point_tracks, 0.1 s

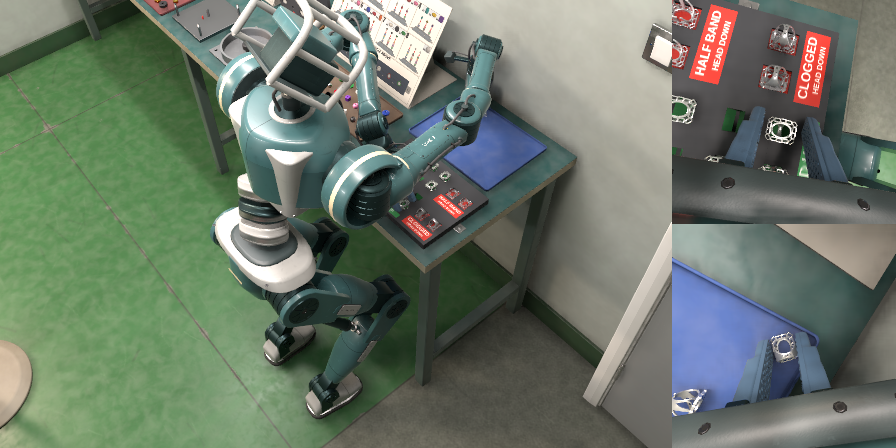R 370 -357 1939, -10 45 89, 16 -87 46, 24. L 169 -55 1696, 40 84 36, -78 52 -35, 38. Base. Camera 1343, -7 -62 -78
0: (477.4, 69.9, 1.832)
1: (464.9, 103.4, 1.929)
2: (466.1, 91.2, 1.949)
10: (385.2, 158.4, 1.652)
11: (394.4, 206.7, 1.686)
12: (411.8, 194.9, 1.706)
base: (0.000, 0.000, 0.000)

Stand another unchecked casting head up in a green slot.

0: (477.2, 70.2, 1.833)
1: (464.9, 102.3, 1.932)
2: (465.8, 92.6, 1.948)
10: (385.0, 158.5, 1.652)
11: (394.0, 207.0, 1.686)
12: (411.9, 194.8, 1.706)
